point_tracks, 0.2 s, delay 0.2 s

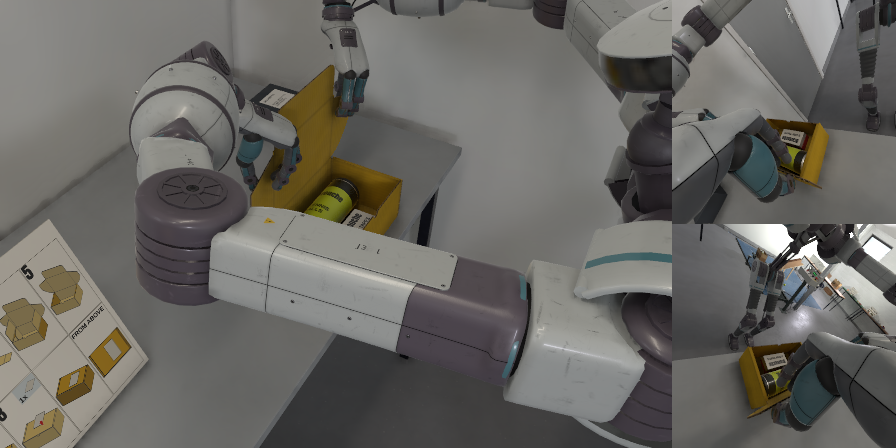R 19 -252 1511, -14 74 66, 24 67 -71, 29, tips 21 26 153, 30 74 155, 6 77 155. L -123 -80 1301, -11 71 70, -93 17 -32, 21, tips 21 -33 153, 30 -73 155, 6 -77 155. Base. Camera 1810, 4 -76 -65
0: (352.9, 51.4, 1.433)
1: (341.2, 96.5, 1.528)
2: (346.8, 109.2, 1.494)
3: (0.021, 0.026, 0.153)
4: (0.030, 0.074, 0.155)
5: (0.006, 0.077, 0.155)
10: (270.1, 125.2, 1.217)
11: (256.1, 180.3, 1.294)
12: (278.0, 176.9, 1.307)
13: (0.021, -0.033, 0.153)
14: (0.030, -0.073, 0.155)
15: (0.006, -0.077, 0.155)
base: (0.000, 0.000, 0.000)

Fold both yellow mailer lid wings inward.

0: (353.6, 53.5, 1.426)
1: (343.9, 99.8, 1.519)
2: (347.9, 109.7, 1.493)
3: (0.022, 0.036, 0.152)
4: (0.030, 0.065, 0.153)
5: (0.006, 0.073, 0.154)
10: (275.2, 123.4, 1.221)
11: (263.1, 179.2, 1.297)
12: (279.9, 176.4, 1.308)
13: (0.022, -0.041, 0.152)
14: (0.030, -0.065, 0.153)
15: (0.006, -0.075, 0.154)
